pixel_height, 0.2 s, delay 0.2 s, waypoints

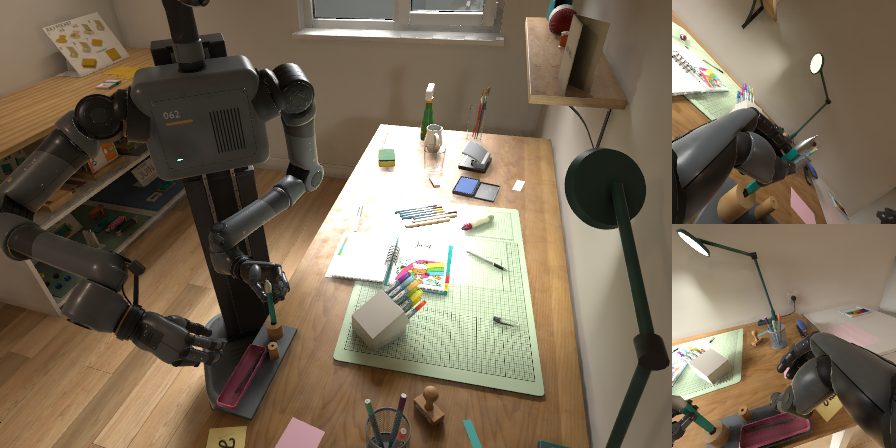R -273 674 558, 53 71 46, 67 -1 -74, 30, tips 16 23 123, 26 70 125, 6 70 124, -13 40 67. L -187 727 724, 20 0 -98, -98 5 -20, 7, tips 17 -35 124, 25 -58 124, 6 -57 125, -14 -43 56. Base. Camera 863, -3 59 81, 100 5 0

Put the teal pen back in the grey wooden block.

R211338189500500500501t500500500i500501500r500500500 L268297129500500500493t505469486i499516493m500516492r500501500 B500500501
